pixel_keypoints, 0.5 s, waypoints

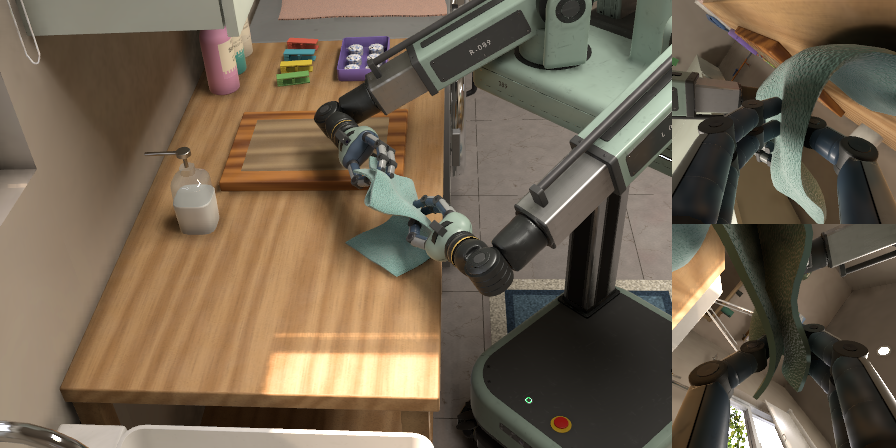R 81 -92 1566, 36 49 -79, 60 -77 -21, 4, tips 0 -13 146, 12 7 148, -12 7 148. L 152 -20 1558, -36 -39 85, -65 76 7, 3, tips 0 12 146, 12 -8 148, -12 -8 148. Camera 1051, -9 -78 -62

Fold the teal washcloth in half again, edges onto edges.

R514380497535436502540424501t500512495i500491496m500490496 L615523501581490502587478502t500488495i500511496m500510496
